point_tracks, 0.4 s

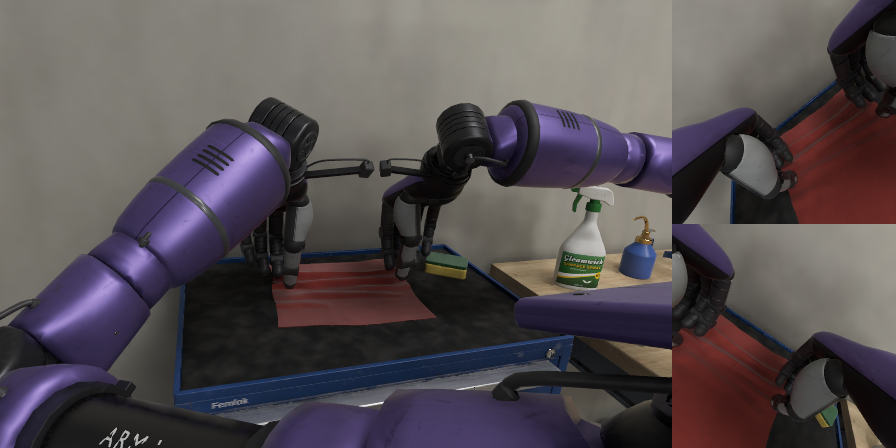R 136 88 963, -7 95 32, -21 -33 92, 20, tips 26 59 218, 36 106 220, 7 105 219, -22 106 213, -49 111 191. L -97 96 901, -4 94 33, 22 33 -92, 21, tips 27 -58 218, 37 -105 220, 7 -106 219, -21 -107 213, -48 -111 191. Camera 431, 5 -95 -32
0: (403.4, 210.9, 0.925)
1: (400.3, 267.2, 0.944)
2: (394.0, 259.6, 0.982)
3: (0.026, 0.059, 0.218)
4: (0.036, 0.106, 0.220)
5: (0.007, 0.105, 0.219)
6: (-0.022, 0.106, 0.213)
7: (-0.049, 0.111, 0.191)
10: (287.4, 214.1, 0.862)
11: (288.5, 274.3, 0.883)
12: (286.2, 265.7, 0.920)
13: (0.027, -0.058, 0.218)
14: (0.037, -0.105, 0.220)
15: (0.007, -0.106, 0.219)
16: (-0.021, -0.107, 0.213)
17: (-0.048, -0.111, 0.191)

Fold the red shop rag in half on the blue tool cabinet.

0: (403.5, 216.1, 0.928)
1: (399.0, 270.8, 0.954)
2: (394.7, 265.5, 0.979)
3: (0.027, 0.070, 0.215)
4: (0.036, 0.099, 0.218)
5: (0.007, 0.101, 0.218)
6: (-0.022, 0.103, 0.213)
7: (-0.049, 0.107, 0.191)
10: (287.7, 219.8, 0.866)
11: (288.5, 279.1, 0.889)
12: (286.5, 271.6, 0.921)
13: (0.027, -0.061, 0.218)
14: (0.037, -0.102, 0.220)
15: (0.007, -0.103, 0.219)
16: (-0.021, -0.103, 0.213)
17: (-0.048, -0.107, 0.191)
